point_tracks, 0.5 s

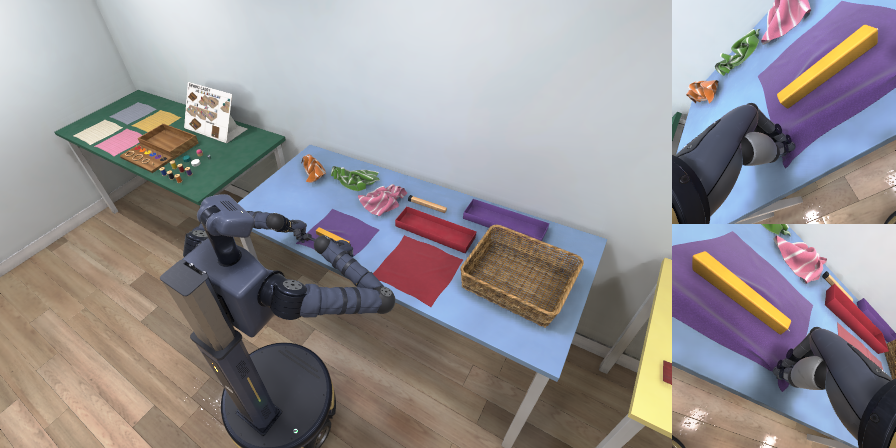R 23 152 1763, 11 72 69, 60 -60 53, 0, tips 12 45 125, 21 45 124, 3 51 127, -13 47 122, -27 49 110. L -156 74 1875, 10 72 69, -60 60 -53, 0, tips 14 -49 124, 22 -46 124, 4 -46 125, -13 -47 122, -27 -49 110. Base. Camera 1336, -10 -72 -69
0: (337.4, 239.0, 1.681)
1: (338.9, 259.8, 1.758)
2: (341.6, 256.8, 1.769)
3: (0.012, 0.045, 0.125)
4: (0.021, 0.045, 0.124)
5: (0.003, 0.051, 0.127)
6: (-0.013, 0.047, 0.122)
7: (-0.027, 0.049, 0.110)
10: (296.4, 220.1, 1.792)
11: (299.4, 240.5, 1.870)
12: (302.3, 237.8, 1.880)
13: (0.014, -0.049, 0.124)
14: (0.022, -0.046, 0.124)
15: (0.004, -0.046, 0.125)
16: (-0.013, -0.047, 0.122)
17: (-0.027, -0.049, 0.110)
base: (0.000, 0.000, 0.000)

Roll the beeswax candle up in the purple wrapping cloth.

0: (338.4, 237.2, 1.679)
1: (339.3, 258.5, 1.754)
2: (342.0, 255.6, 1.766)
3: (0.021, 0.088, 0.099)
4: (0.018, 0.024, 0.112)
5: (0.005, 0.036, 0.118)
10: (297.1, 218.1, 1.791)
11: (299.6, 239.0, 1.866)
12: (302.4, 236.4, 1.877)
13: (0.021, -0.087, 0.099)
14: (0.018, -0.025, 0.112)
15: (0.005, -0.035, 0.118)
17: (-0.027, -0.050, 0.110)
base: (0.000, 0.000, -0.001)
